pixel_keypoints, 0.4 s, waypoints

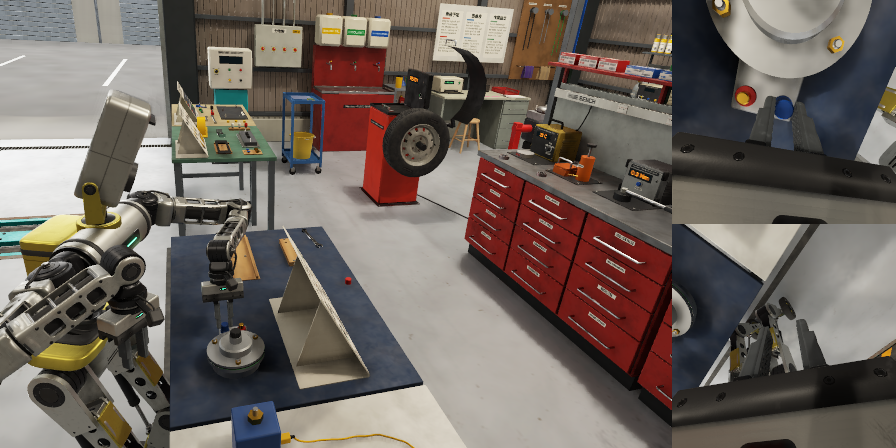R -399 264 950, -6 91 41, -39 35 -85, 29. L -315 280 1352, 3 99 16, -95 8 -31, 21. Base. Camera 886, 6 -91 -41

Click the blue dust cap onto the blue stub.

R292620500309685500291707500 L386587502384649504392647499
